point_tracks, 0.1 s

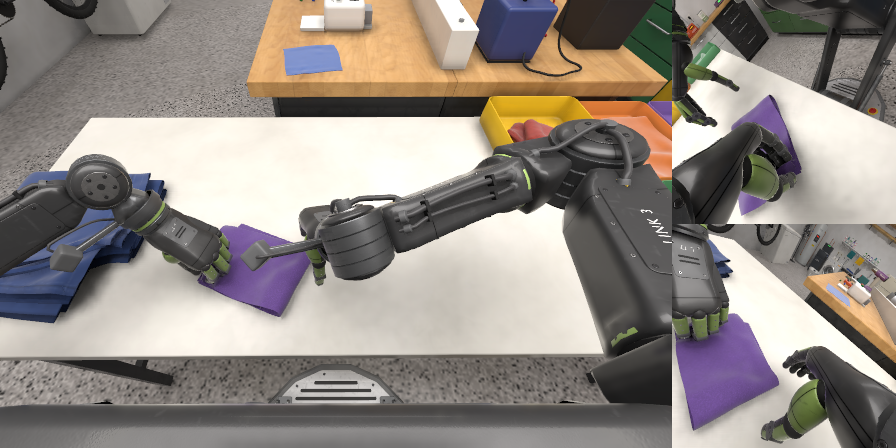R -41 52 503, -11 59 80, -25 -80 55, 85, tips 15 -3 124, 21 97 125, 4 97 125, -12 97 122, -27 95 107. L -248 91 530, -15 53 84, -95 -31 4, 15, tips 15 -32 124, 21 -62 125, 4 -63 125, -12 -61 122, -27 -63 109. Base. Head 0 55. Camera 508, 0 -57 -82
0: (315.6, 209.9, 0.407)
1: (318.6, 279.1, 0.474)
2: (306.3, 228.4, 0.532)
3: (0.015, -0.003, 0.124)
4: (0.021, 0.097, 0.125)
5: (0.004, 0.097, 0.125)
6: (-0.012, 0.097, 0.122)
7: (-0.027, 0.095, 0.107)
10: (182.8, 241.3, 0.430)
11: (193.5, 269.0, 0.531)
12: (210.9, 274.9, 0.530)
13: (0.015, -0.032, 0.124)
14: (0.021, -0.062, 0.125)
15: (0.004, -0.063, 0.125)
16: (-0.012, -0.061, 0.122)
17: (-0.027, -0.063, 0.109)
base: (0.000, 0.000, 0.000)
head: (-0.001, 0.961)

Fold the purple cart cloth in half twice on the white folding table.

0: (315.6, 210.0, 0.406)
1: (318.5, 279.3, 0.474)
2: (306.2, 228.5, 0.532)
7: (-0.028, 0.097, 0.106)
10: (180.6, 240.9, 0.431)
11: (188.5, 267.5, 0.532)
12: (212.4, 275.7, 0.530)
13: (0.015, -0.025, 0.125)
14: (0.021, -0.072, 0.125)
15: (0.004, -0.071, 0.125)
16: (-0.012, -0.069, 0.122)
17: (-0.027, -0.071, 0.109)
